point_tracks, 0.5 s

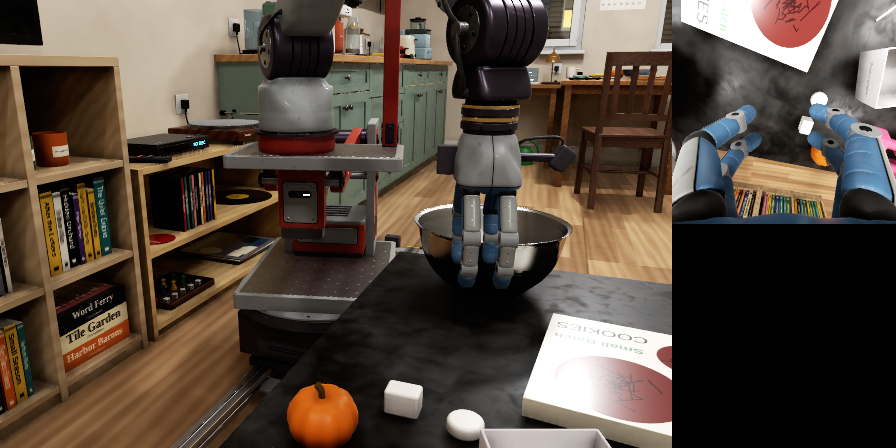R 164 45 630, 0 96 27, -11 27 -96, 59, tips 19 -38 147, 18 37 147, -18 37 147, -18 -36 147. Base. Camera 827, 0 -96 -27
0: (485.6, 157.7, 0.597)
1: (473.7, 250.8, 0.668)
2: (483.4, 274.4, 0.592)
3: (0.019, -0.038, 0.147)
4: (0.018, 0.037, 0.147)
5: (-0.018, 0.037, 0.147)
6: (-0.018, -0.036, 0.147)
base: (0.000, 0.000, 0.000)

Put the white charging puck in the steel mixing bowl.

0: (476.1, 216.2, 0.546)
1: (464.9, 310.3, 0.617)
2: (472.8, 344.8, 0.540)
6: (-0.018, -0.038, 0.147)
